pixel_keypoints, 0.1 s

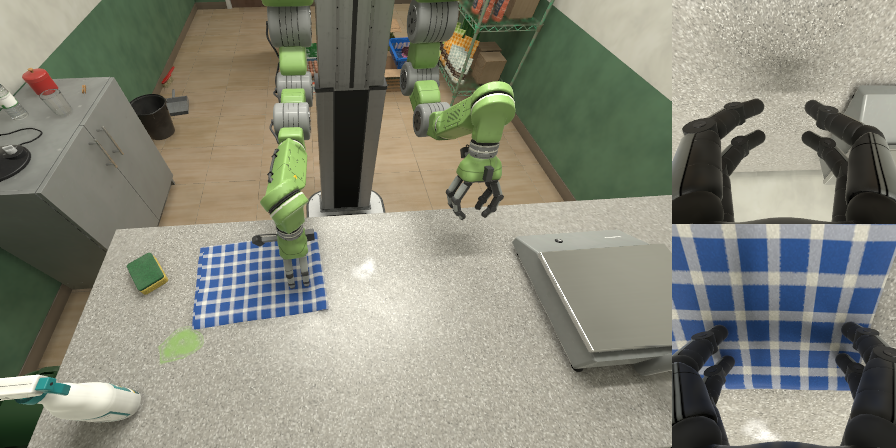R -104 100 817, -1 58 82, -17 -81 57, 113, tips 18 -64 146, 18 65 147, -18 65 146, -18 -64 147. L 341 -36 774, 8 82 57, 99 -10 1, 40, tips 18 28 147, 18 -28 146, -18 -28 146, -18 28 146. Camera 741, 0 -58 -81

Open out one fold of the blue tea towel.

R471521498477590500472528496t500500500i500498501m500499500r500500500 L642412500646476500620480500t500500500i500500500m500500500r500500500
